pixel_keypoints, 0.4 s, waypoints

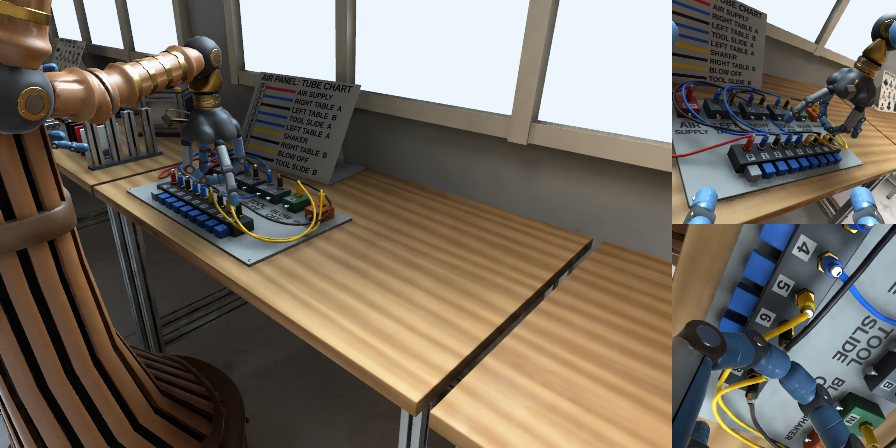R -279 -96 1115, 1 90 44, 87 -22 44, 0, tips 0 -7 162, 121 0 174, 0 8 162, -121 0 174. L -664 -279 1168, 98 -10 16, 4 -71 -70, 195, tips 0 110 179, 110 0 179, 0 -109 179, -109 0 179. Camera 505, 0 -90 -44

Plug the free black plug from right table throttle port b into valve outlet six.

R392332455394413457403410458t500503498i500500500m500495497r500500500 L179335500216269500247384500t500501500i500500500m500500500r499500500
